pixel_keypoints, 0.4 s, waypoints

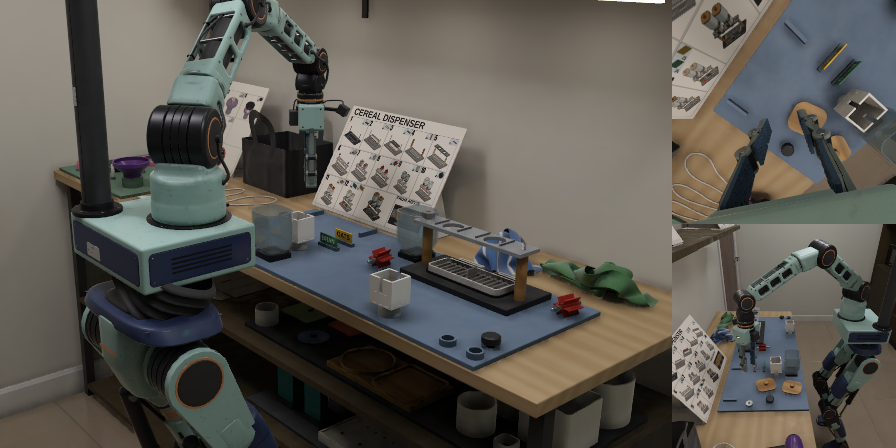R -63 -118 2095, -1 96 30, 10 29 -95, 45. Base. Camera 669, 1 -95 -30

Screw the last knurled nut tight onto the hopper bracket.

R453364533447429530459437535 B500500500
